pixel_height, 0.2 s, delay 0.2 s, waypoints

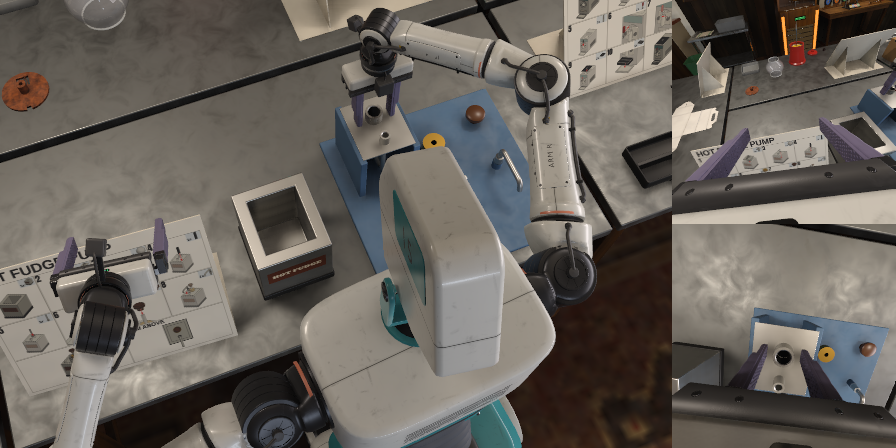R 71 1300 872, 0 100 0, 93 0 36, 60. L -354 1073 489, -19 61 77, 97 0 24, 128. Base. Camera 1460, -1 90 43, 100 1 0

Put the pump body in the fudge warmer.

R375113159500500500500 L115236386500498500500 B499500500
